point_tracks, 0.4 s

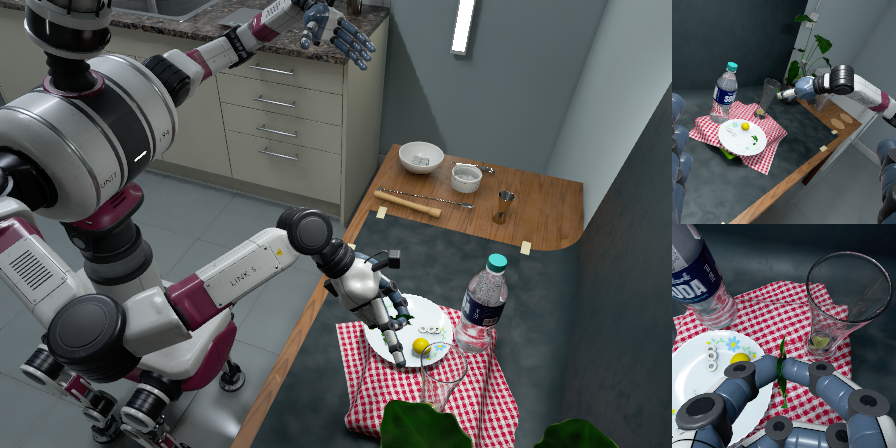R 109 158 820, 68 64 36, -20 64 -74, 0, tips 0 -11 146, 23 104 128, 0 5 144, -23 -22 97. L 2 -378 1049, 29 77 -58, -89 -2 -46, 126, tips 0 76 145, 23 -74 147, 0 -74 147, -23 -74 147. Camera 900, 1 -75 -67
0: (352.4, 273.9, 0.777)
1: (400.1, 311.9, 0.828)
2: (398.9, 321.1, 0.813)
3: (0.000, -0.011, 0.146)
4: (0.023, 0.104, 0.128)
5: (0.000, 0.005, 0.144)
6: (-0.023, -0.022, 0.097)
10: (320.9, 19.8, 1.118)
11: (305.0, 42.4, 1.015)
12: (364.7, 54.8, 1.083)
13: (0.000, 0.076, 0.145)
14: (0.023, -0.074, 0.147)
15: (0.000, -0.074, 0.147)
16: (-0.023, -0.074, 0.147)

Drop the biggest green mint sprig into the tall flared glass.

0: (376.6, 292.5, 0.721)
1: (429.5, 331.3, 0.767)
2: (428.5, 341.6, 0.752)
3: (0.000, -0.004, 0.144)
4: (0.023, 0.106, 0.126)
5: (0.000, -0.002, 0.141)
6: (-0.023, -0.021, 0.097)
10: (320.8, 19.8, 1.118)
11: (304.9, 42.5, 1.015)
12: (364.7, 54.8, 1.083)
